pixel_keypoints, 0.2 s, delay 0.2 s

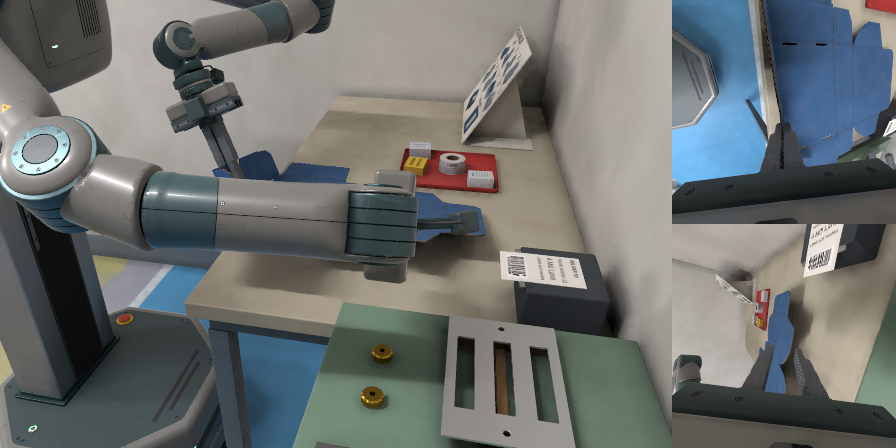R 93 5 791, 19 1 98, -11 99 1, 38. L -188 -85 1030, 38 91 18, 91 -32 -28, 3. Base. Camera 1313, -1 -87 -50

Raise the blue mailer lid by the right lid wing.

R542506569552481559548532559 L373341500404429501396433499 B500500500
